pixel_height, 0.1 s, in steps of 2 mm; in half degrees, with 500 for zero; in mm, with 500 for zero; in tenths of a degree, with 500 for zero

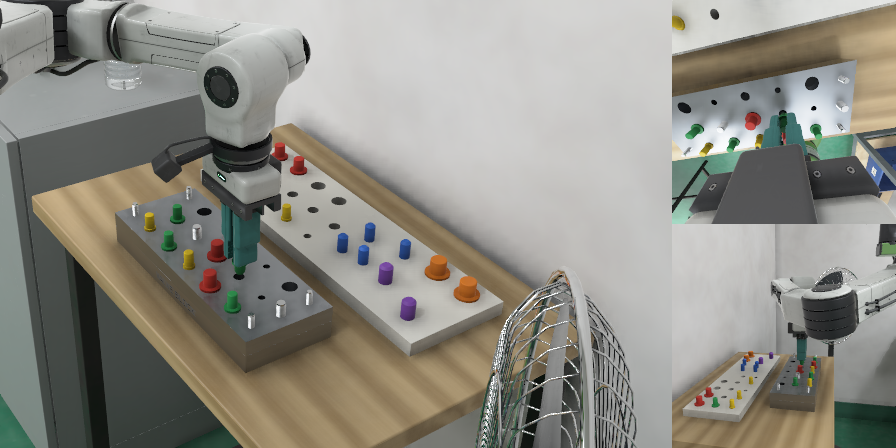R -78 675 998, 0 100 0, 59 0 -81, 11. Base. Camera 1560, 3 54 84, 100 -5 0

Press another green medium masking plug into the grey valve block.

R239251441500500500489 B500500500
